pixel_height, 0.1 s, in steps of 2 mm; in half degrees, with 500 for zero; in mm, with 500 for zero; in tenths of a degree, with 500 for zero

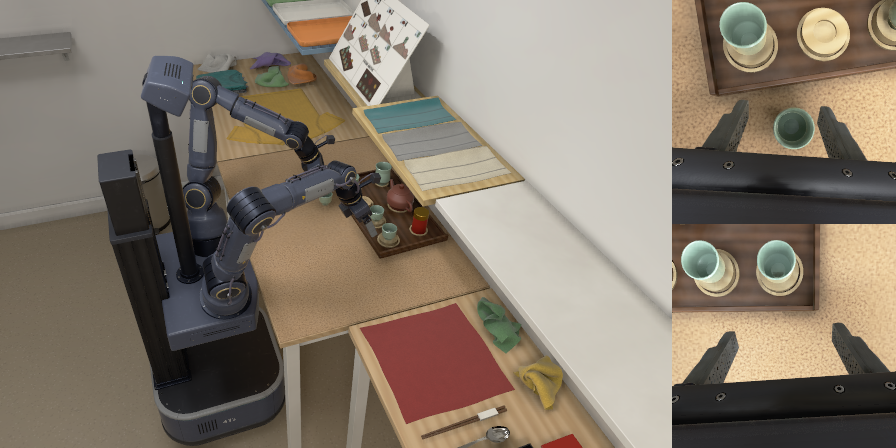R 123 1069 1252, 37 91 18, 45 -1 -90, 93. L 11 1112 1512, 49 87 7, 15 0 -99, 68. Base. Camera 1993, 2 65 76, 100 -3 0

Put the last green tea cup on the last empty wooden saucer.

R361231465499505501506 L322185437499500503500
